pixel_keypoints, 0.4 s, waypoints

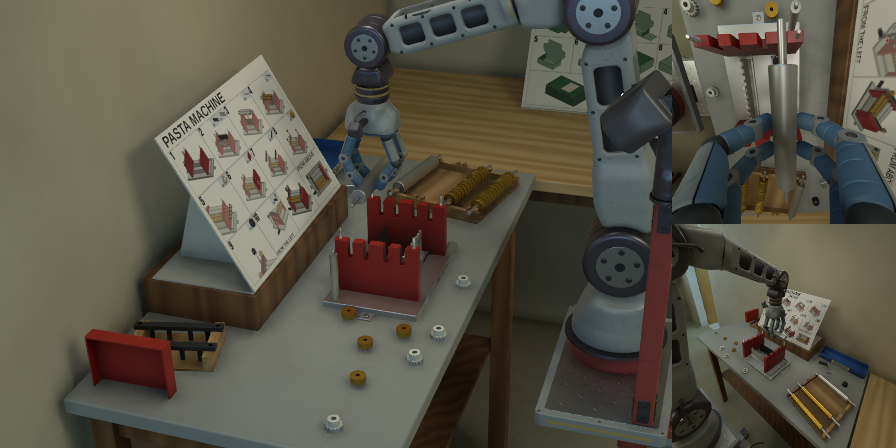R 67 -83 1872, 4 88 47, -93 -15 34, 21, tips 19 -18 146, 18 19 146, -18 19 146, -18 -18 146. Base. Camera 976, -5 -89 -46

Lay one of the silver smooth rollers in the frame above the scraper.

R526378494534472495521469493t500520491i500469484m500469485r500531484
